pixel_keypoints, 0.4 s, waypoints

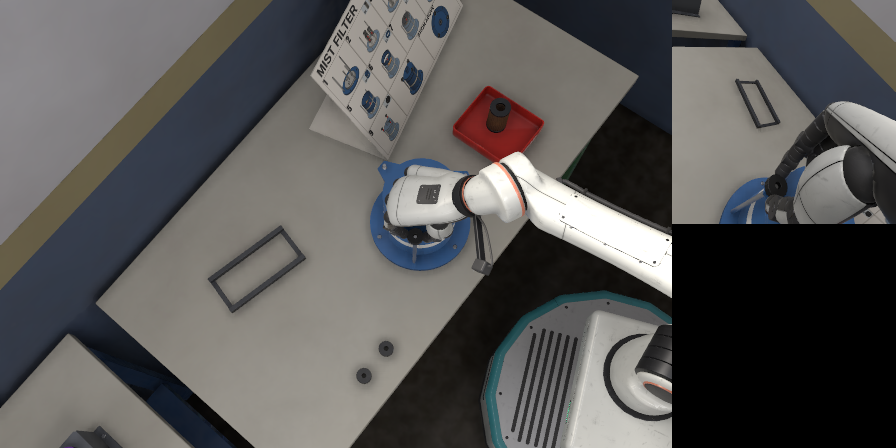R 144 17 1307, 9 31 95, -96 -22 16, 10, tips 20 44 177, 24 89 178, 9 63 99, -14 59 87, -30 57 79. Camera 2308, -9 -31 -95

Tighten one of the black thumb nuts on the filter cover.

R579481499588517499568510500t497496499i503505499m500500499r500500499l500500500
